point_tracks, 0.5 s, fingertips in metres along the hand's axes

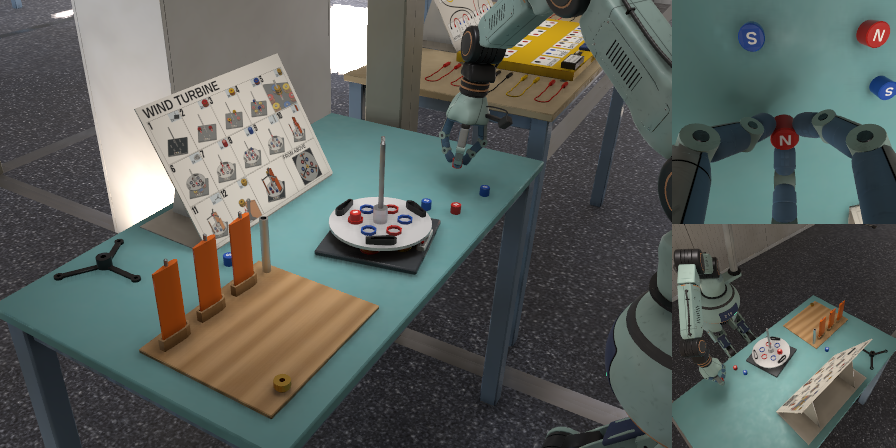R 270 -143 1513, -12 88 47, -95 3 -30, 17, tips 0 -16 146, 14 8 146, -15 9 146. Base. Camera 713, 0 -86 -50
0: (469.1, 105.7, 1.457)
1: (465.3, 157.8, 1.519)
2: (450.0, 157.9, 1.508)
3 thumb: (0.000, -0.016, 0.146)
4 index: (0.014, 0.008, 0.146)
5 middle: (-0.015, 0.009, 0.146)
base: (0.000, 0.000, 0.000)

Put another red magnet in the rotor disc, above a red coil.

0: (448.1, 106.8, 1.410)
1: (442.3, 160.9, 1.468)
2: (434.4, 162.2, 1.455)
3 thumb: (0.000, -0.010, 0.144)
4 index: (0.008, 0.005, 0.143)
5 middle: (-0.007, 0.004, 0.143)
